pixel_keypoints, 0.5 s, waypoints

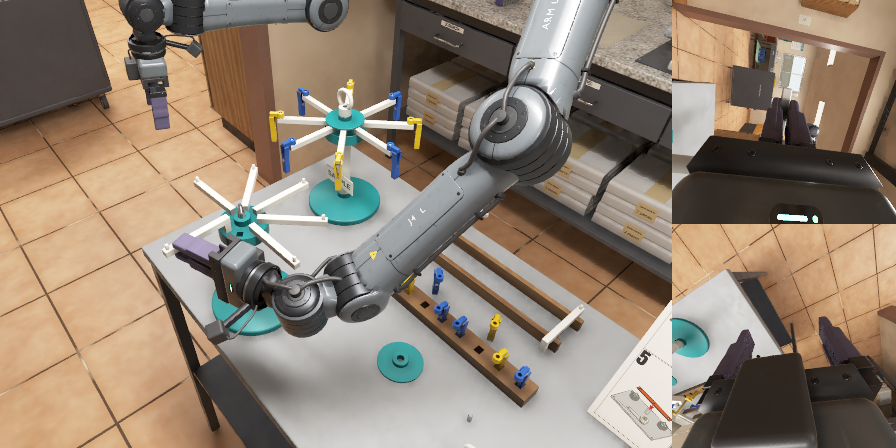R -369 -235 1094, -8 75 65, -39 -63 67, 94. L -225 36 793, -85 -36 38, 0 -73 -68, 11. Base. Camera 1594, 0 -73 -68

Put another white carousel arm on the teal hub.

R314247500 L414589511351535516353550506 B500500500
